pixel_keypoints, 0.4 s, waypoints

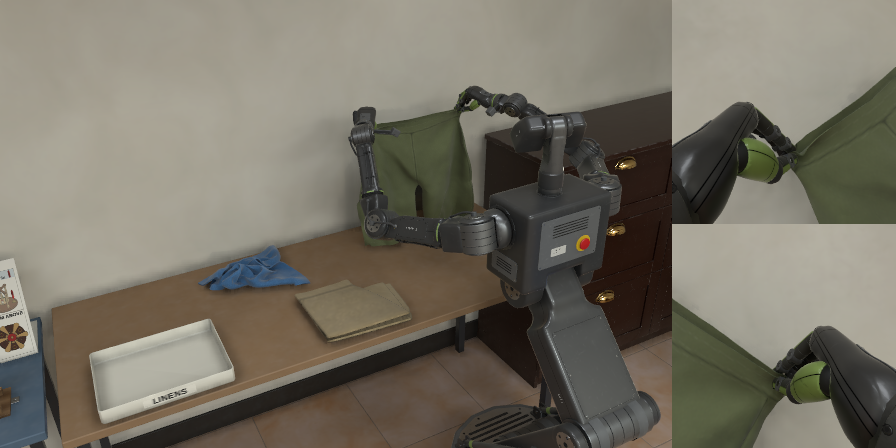R 449 -424 2307, -52 34 79, -50 -87 5, 0, tips 15 38 125, 22 51 126, 3 48 125, -13 47 122, -28 50 110. L 121 -338 2183, 11 20 97, -1 98 -20, 0, tips 18 -37 124, 21 -50 126, 7 -47 125, -13 -47 121, -28 -49 109. Base. Camera 1166, -6 -89 -45

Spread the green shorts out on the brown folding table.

R656318483633347482630341482t504534482i497478490m502492496r500500500l500500500 L540353482543377482543369482t501469485i498521490m497509495l500500500 B500500500
